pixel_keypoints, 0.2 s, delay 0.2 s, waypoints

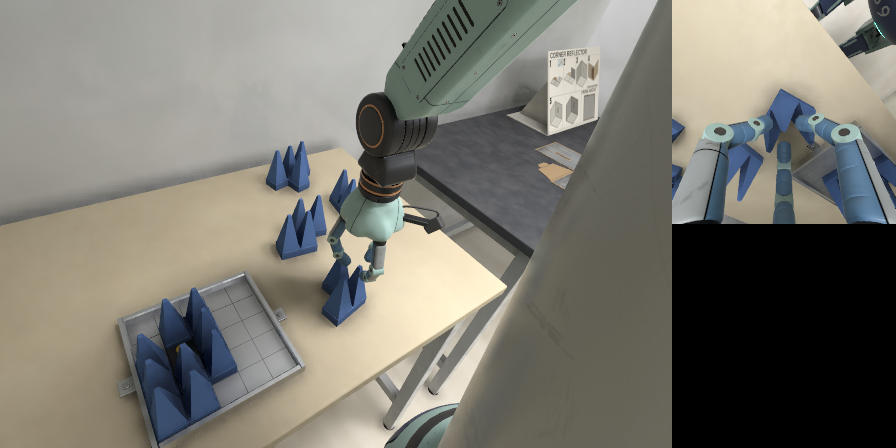R 41 64 589, -12 74 66, -69 42 -59, 31, tips 0 -23 146, 20 12 147, -20 12 147. Base. Camera 538, 13 -74 -65

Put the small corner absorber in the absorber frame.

R533500546528567536512587542t500501500i500500499m501499499 B501500500
